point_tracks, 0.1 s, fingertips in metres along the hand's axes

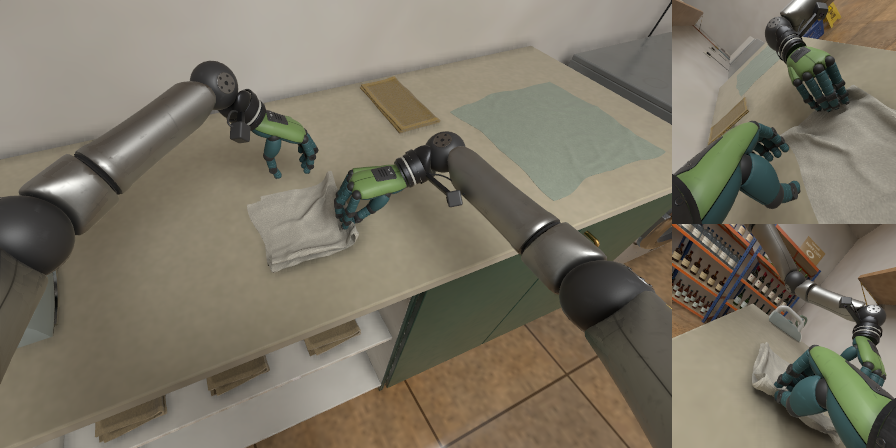R 22 -5 678, -48 66 58, -83 -13 -53, 0, tips 14 39 124, 22 50 126, 2 48 125, -13 47 122, -28 48 109. L -91 -113 718, 0 64 77, -94 26 -21, 45, tips 15 -17 124, 21 -77 125, 4 -76 125, -12 -77 122, -27 -79 110. Camera 547, 0 -64 -77
0: (379.8, 175.2, 0.608)
1: (350.2, 221.3, 0.683)
2: (341.8, 219.9, 0.673)
3 thumb: (0.014, 0.039, 0.124)
4 index: (0.022, 0.050, 0.126)
5 middle: (0.002, 0.048, 0.125)
6 ring: (-0.013, 0.047, 0.122)
7 little: (-0.028, 0.048, 0.109)
10: (284.5, 118.2, 0.626)
11: (275.7, 172.2, 0.711)
12: (306.0, 165.2, 0.725)
13 thumb: (0.015, -0.017, 0.124)
14 index: (0.021, -0.077, 0.125)
15 middle: (0.004, -0.076, 0.125)
16 ring: (-0.012, -0.077, 0.122)
17 little: (-0.027, -0.079, 0.110)

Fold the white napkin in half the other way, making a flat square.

0: (379.8, 175.2, 0.608)
1: (350.3, 221.3, 0.683)
2: (341.7, 219.9, 0.672)
3 thumb: (0.021, 0.079, 0.102)
4 index: (0.018, 0.026, 0.112)
5 middle: (0.005, 0.038, 0.119)
7 little: (-0.028, 0.049, 0.109)
10: (276.2, 120.9, 0.623)
11: (263.0, 176.6, 0.705)
12: (304.0, 166.1, 0.726)
13 thumb: (0.015, -0.003, 0.124)
14 index: (0.021, -0.091, 0.125)
15 middle: (0.004, -0.090, 0.125)
16 ring: (-0.012, -0.091, 0.122)
17 little: (-0.027, -0.091, 0.109)
